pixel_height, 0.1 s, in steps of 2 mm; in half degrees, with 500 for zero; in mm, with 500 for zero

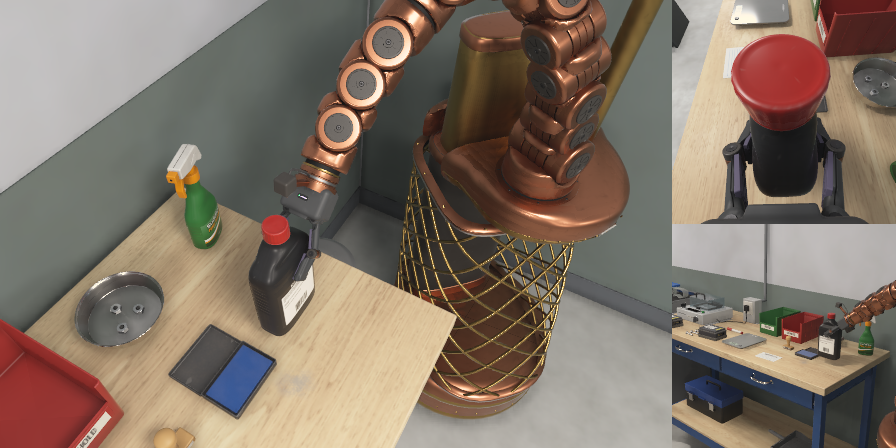R -85 645 460, -39 64 -66, -86 0 51, 57. Camera 1706, 0 77 64, 100 0 0

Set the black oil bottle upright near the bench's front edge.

R293288532500500500490
